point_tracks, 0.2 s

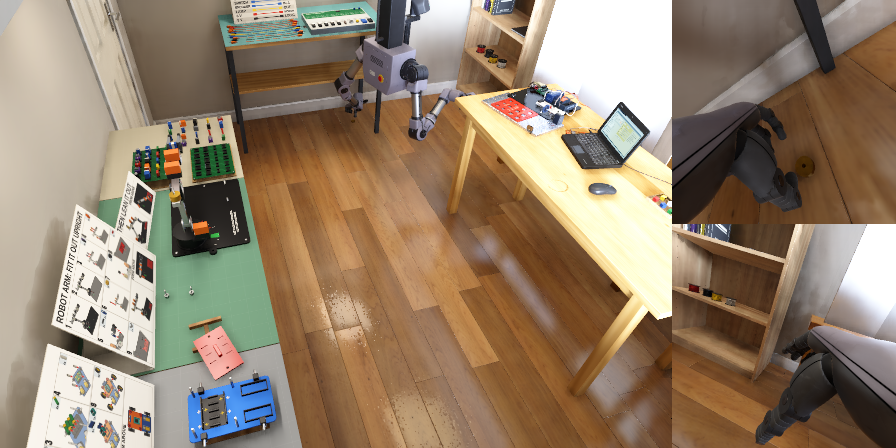R 860 -778 2988, 22 31 93, 87 -48 -4, 96, tips 15 -12 123, 26 105 124, 5 106 125, -16 106 122, -40 102 103. L 130 -861 3657, 1 74 68, 48 59 -65, 30, tips 15 -16 112, 24 -78 113, 5 -44 74, -11 -40 66, -27 -38 59. Base. Camera 1947, 0 -73 -69
0: (468.9, 92.1, 2.877)
1: (460.0, 107.2, 2.991)
2: (475.9, 98.3, 2.986)
3: (0.015, -0.012, 0.123)
4: (0.026, 0.105, 0.124)
5: (0.005, 0.106, 0.125)
6: (-0.016, 0.106, 0.122)
7: (-0.040, 0.102, 0.103)
10: (351.6, 100.4, 3.576)
11: (353.0, 115.6, 3.641)
12: (349.9, 112.9, 3.673)
13: (0.015, -0.016, 0.112)
14: (0.024, -0.078, 0.113)
15: (0.005, -0.044, 0.074)
16: (-0.011, -0.040, 0.066)
17: (-0.027, -0.038, 0.059)
base: (0.000, 0.000, 0.000)

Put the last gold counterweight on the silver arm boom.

0: (468.9, 92.2, 2.877)
1: (460.0, 107.2, 2.991)
2: (475.9, 98.3, 2.986)
10: (351.8, 100.3, 3.577)
11: (353.0, 115.4, 3.644)
12: (349.8, 112.7, 3.674)
13: (0.015, -0.016, 0.109)
14: (0.024, -0.076, 0.111)
16: (-0.011, -0.041, 0.066)
17: (-0.027, -0.037, 0.060)
